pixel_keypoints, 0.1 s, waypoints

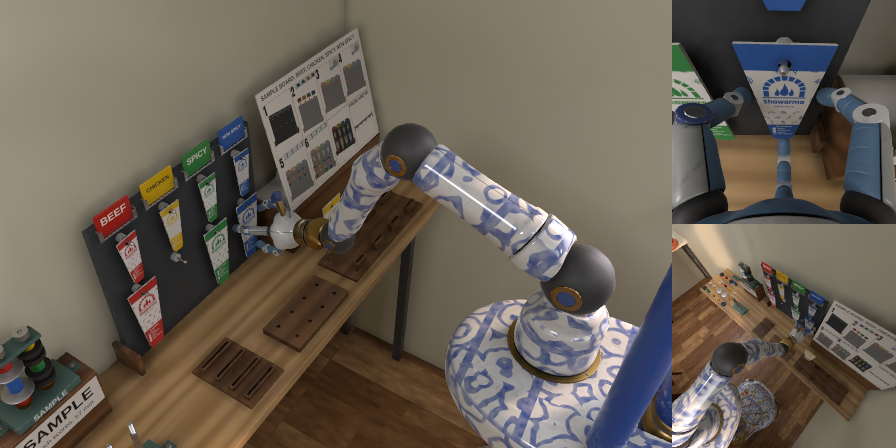R -194 7 1468, -79 -7 61, 62 -7 78, 82, tips 0 -49 147, 42 25 147, -42 24 146. Base. Camera 1088, 0 -76 -65

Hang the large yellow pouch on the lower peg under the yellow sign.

R458512498403507496436502500t500500500i500500500m500500500 B499500500
